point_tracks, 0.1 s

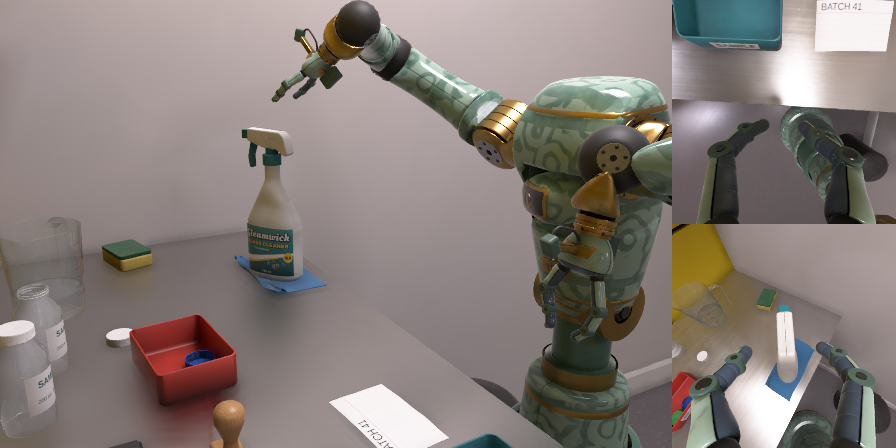R -81 -214 995, -67 52 54, 48 -26 84, 51, tips 0 -31 96, 0 31 97. L 231 104 605, -22 96 16, -46 -25 85, 22, tips 0 16 96, 0 -17 97. Camera 405, -1 -96 -28
0: (334.5, 46.2, 0.931)
1: (274.6, 96.4, 0.966)
2: (297.9, 93.2, 1.025)
3: (0.000, -0.031, 0.096)
4: (0.000, 0.031, 0.097)
10: (597.7, 211.0, 0.586)
11: (547.3, 317.2, 0.624)
12: (579.9, 333.7, 0.587)
13: (0.000, 0.016, 0.096)
14: (0.000, -0.017, 0.097)

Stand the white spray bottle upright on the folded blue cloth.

0: (336.4, 37.1, 0.925)
1: (276.1, 88.0, 0.960)
2: (299.7, 85.2, 1.020)
10: (597.9, 211.0, 0.586)
11: (547.4, 317.2, 0.623)
12: (579.9, 333.7, 0.587)
14: (0.000, -0.017, 0.096)
